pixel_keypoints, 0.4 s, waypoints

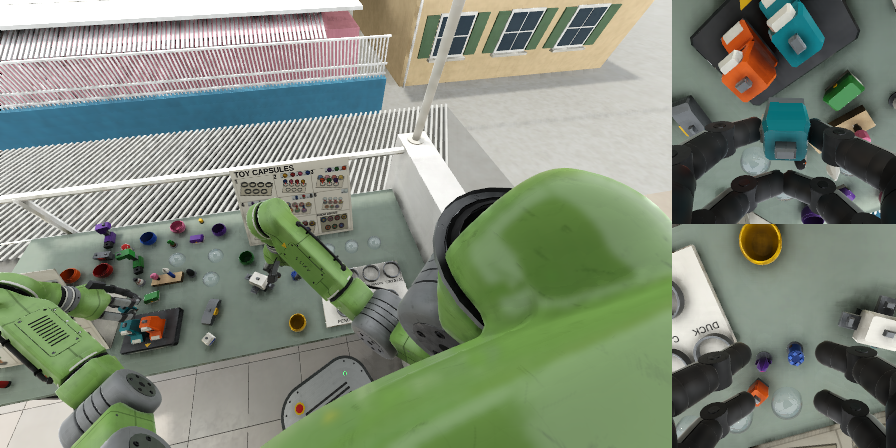R -138 135 717, 0 58 82, -99 -10 7, 40, tips 19 -28 146, 18 28 146, -18 28 146, -18 -28 146. L -579 222 686, 13 34 93, -88 -39 27, 23, tips 18 19 146, 18 -20 146, -18 -5 142, -18 5 142. Base. Camera 849, 0 -58 -82

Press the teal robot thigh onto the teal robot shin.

R445537500463569500441565500t500500500i500500500m500500500r500500500 L232626490285631478283646473t500471486i500539479m500523486r500477486 B500500500
